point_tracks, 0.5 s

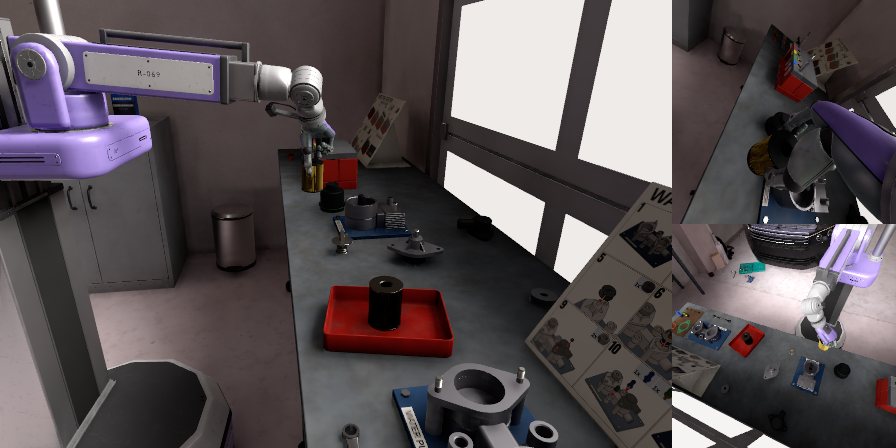R -61 -150 1086, 0 93 37, 16 -36 92, 50, tips 15 12 123, 24 77 123, 6 78 123, -8 28 66, -17 31 57. Camera 431, 0 -93 -37
0: (310.3, 117.0, 1.042)
1: (308.2, 168.1, 1.054)
2: (314.1, 161.7, 1.118)
3: (0.015, 0.012, 0.123)
4: (0.024, 0.077, 0.123)
5: (0.006, 0.078, 0.123)
6: (-0.008, 0.028, 0.066)
7: (-0.017, 0.031, 0.057)

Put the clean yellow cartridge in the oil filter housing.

0: (317.8, 116.6, 1.040)
1: (316.2, 167.0, 1.060)
2: (320.5, 162.1, 1.109)
3: (0.016, 0.037, 0.117)
4: (0.022, 0.060, 0.121)
5: (0.006, 0.064, 0.120)
6: (-0.008, 0.029, 0.064)
7: (-0.016, 0.031, 0.058)
